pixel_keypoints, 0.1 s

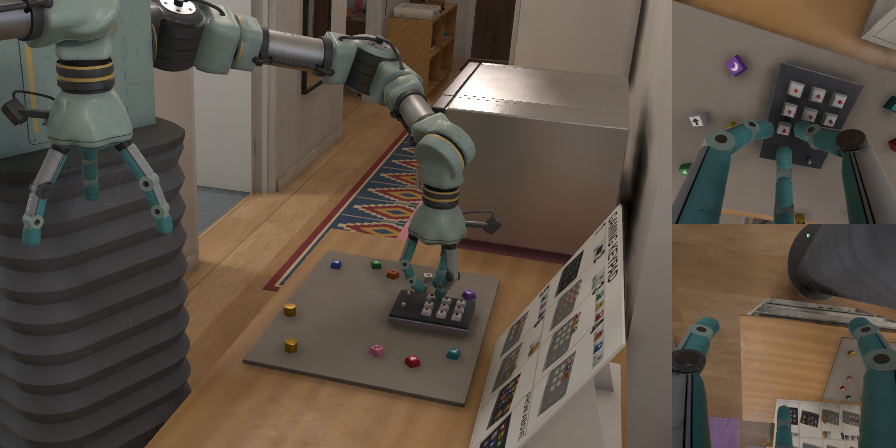R -276 -10 963, -4 92 38, 65 -27 71, 142, tips 0 -82 147, 71 41 147, -71 41 147. L 163 104 1415, -4 92 38, 47 35 -81, 26, tips 0 21 146, 18 -11 146, -18 -10 146. Base. Camera 690, 4 -92 -38

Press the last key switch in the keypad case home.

R254334500 L601493500601598502588584498t500495500i496502500m504502500 B500500500
